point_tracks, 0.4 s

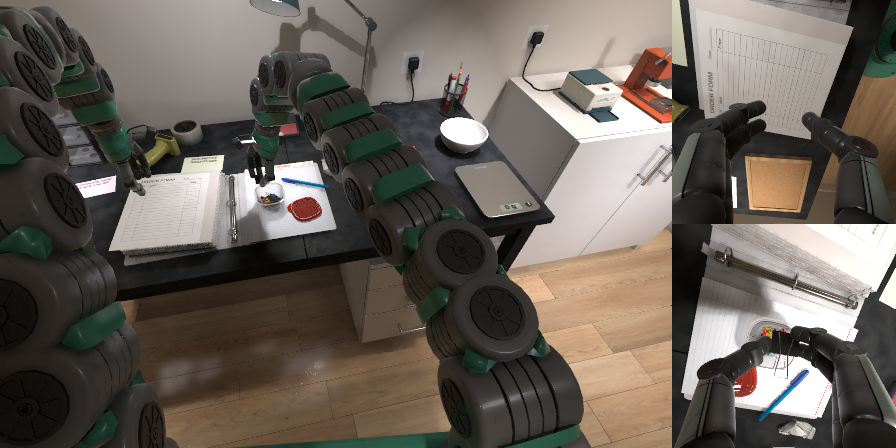R -205 -126 964, -27 66 70, -53 -71 46, 21, tips 0 -21 145, 12 15 144, -12 20 146. L -458 -100 847, 3 64 77, 28 73 -62, 40, tips 0 29 146, 12 -28 146, -12 -28 147. Camera 739, 0 -66 -75
0: (264.6, 138.7, 0.880)
1: (261.8, 180.8, 0.954)
2: (255.1, 170.8, 0.973)
3: (0.000, -0.021, 0.145)
4: (0.012, 0.015, 0.144)
5: (-0.012, 0.020, 0.146)
10: (114.0, 138.4, 0.755)
11: (139.0, 188.9, 0.828)
12: (140.5, 172.1, 0.865)
13: (0.000, 0.029, 0.146)
14: (0.012, -0.028, 0.146)
15: (-0.012, -0.028, 0.147)

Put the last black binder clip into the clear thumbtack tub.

0: (265.9, 140.4, 0.883)
1: (261.5, 180.1, 0.962)
2: (257.4, 173.5, 0.974)
3: (0.000, -0.015, 0.143)
4: (0.012, 0.012, 0.143)
5: (-0.012, 0.013, 0.144)
10: (114.2, 138.3, 0.755)
11: (139.2, 188.8, 0.829)
12: (140.7, 172.0, 0.866)
14: (0.012, -0.027, 0.146)
15: (-0.012, -0.029, 0.147)
